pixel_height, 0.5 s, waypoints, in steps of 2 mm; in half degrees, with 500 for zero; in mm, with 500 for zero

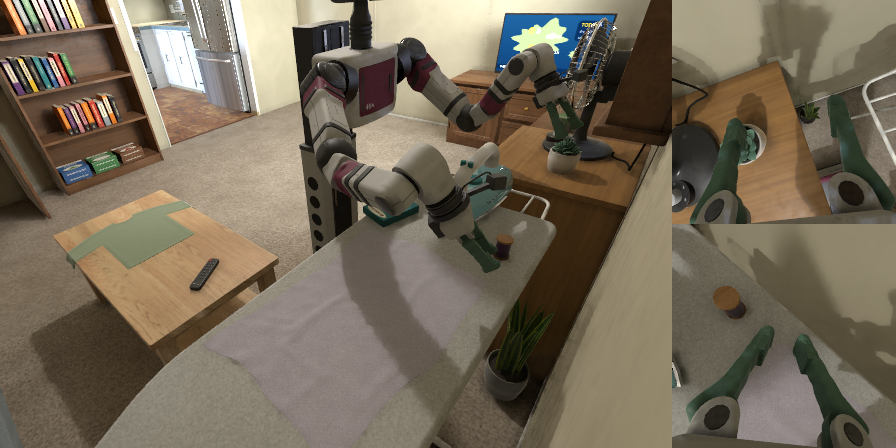R 245 426 496, 60 79 -13, -22 1 -98, 26. L 610 377 949, 40 78 -48, -73 -5 -68, 100. Camera 1367, -3 57 82, 100 6 0

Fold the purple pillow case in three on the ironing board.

R481275450499500500500 L568128495
